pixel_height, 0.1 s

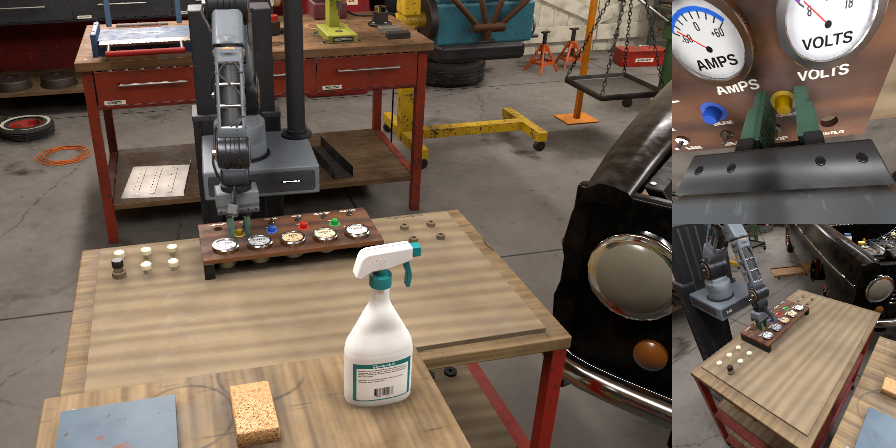R -228 768 1498, 0 100 -1, -97 0 -23, 23. Base. Camera 845, 0 45 89, 100 0 0

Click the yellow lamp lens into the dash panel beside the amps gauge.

R238228076500500500507 B500500500
